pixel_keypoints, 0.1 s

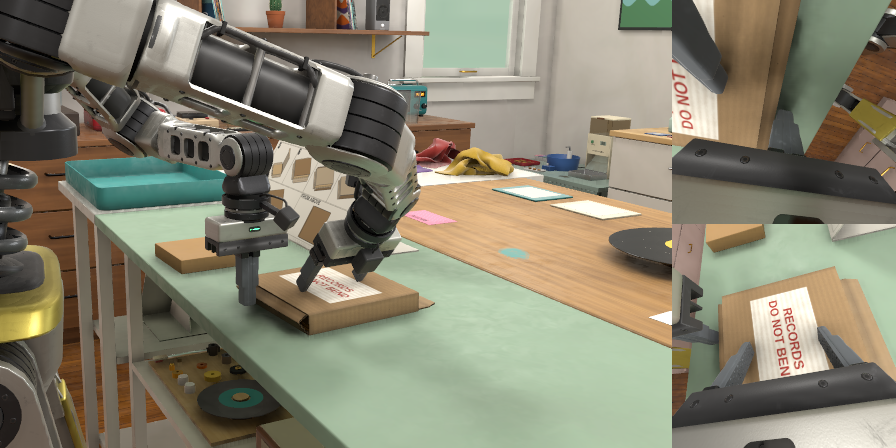R -6 80 1193, -38 59 71, 84 -11 54, 90. L -130 106 1167, -2 97 24, -83 11 -54, 0. Base. Camera 402, 2 -97 -23

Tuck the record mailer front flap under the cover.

R525523503461602500524585503 L415484503411604503426600505 B500500500
